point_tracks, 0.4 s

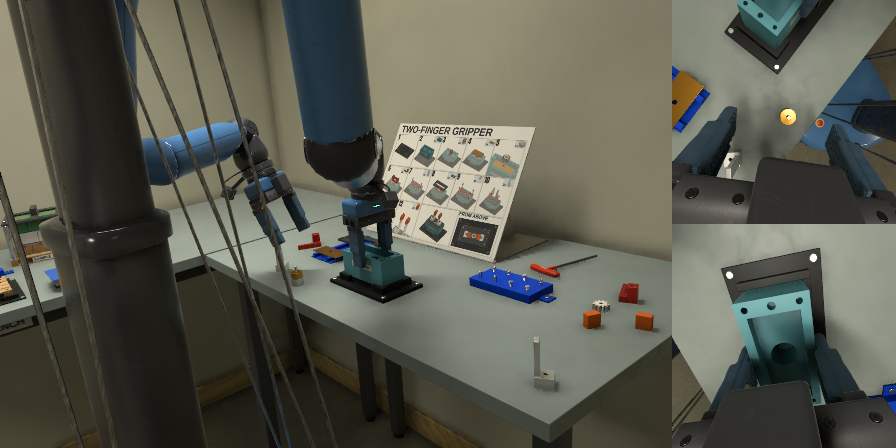R 73 64 1142, 10 96 27, 80 -24 55, 58. L -95 16 1187, 45 89 6, -44 28 -85, 94. Base. Camera 1238, -10 -96 -27
0: (366.5, 196.9, 1.110)
1: (356.4, 260.6, 1.121)
2: (386.3, 250.0, 1.164)
10: (262.5, 179.1, 1.180)
11: (274.7, 239.1, 1.139)
12: (302.4, 222.9, 1.236)
base: (0.000, 0.000, 0.000)

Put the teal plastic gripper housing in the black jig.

0: (366.4, 198.4, 1.111)
1: (358.4, 261.2, 1.125)
2: (384.3, 252.0, 1.162)
10: (262.4, 179.1, 1.180)
11: (274.6, 239.1, 1.139)
12: (302.4, 222.9, 1.236)
base: (0.000, 0.000, 0.001)
